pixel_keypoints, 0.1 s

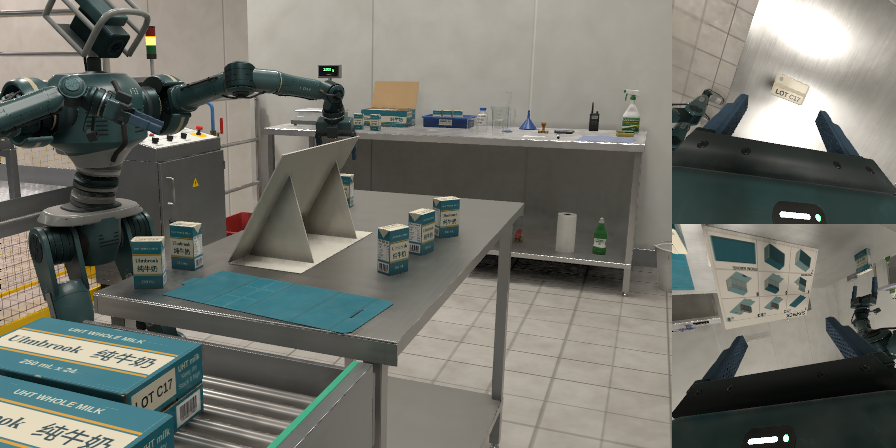R -434 -236 1734, 90 36 25, -18 -22 96, 110. L 5 -216 2253, 9 86 50, 98 3 -22, 95. Base. Camera 471, 0 -97 -23

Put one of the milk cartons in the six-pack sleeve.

R273324500 L497350503519403501485401506
